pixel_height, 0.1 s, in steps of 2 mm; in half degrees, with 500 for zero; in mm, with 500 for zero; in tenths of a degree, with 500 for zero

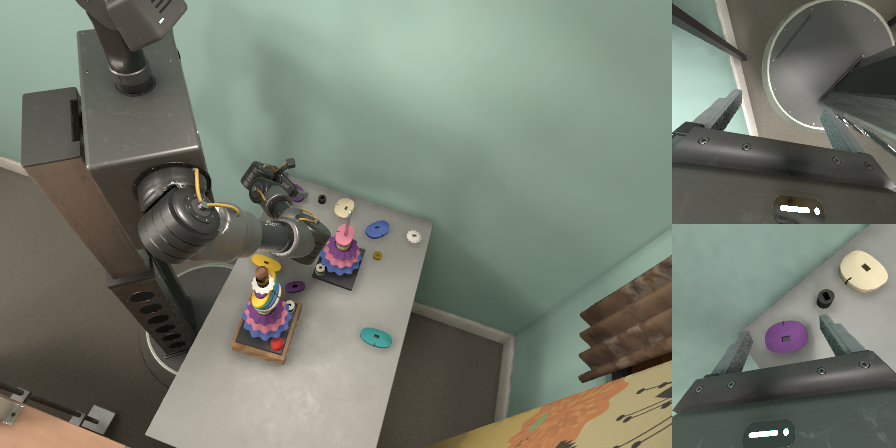R -27 1163 881, 52 72 46, 67 0 -74, 94. L -365 1389 774, 35 93 -11, -66 16 -74, 110. Base. Camera 1967, 8 84 53, 100 -9 0

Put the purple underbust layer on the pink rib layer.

R293188390500499500500 L197240289 B500500500
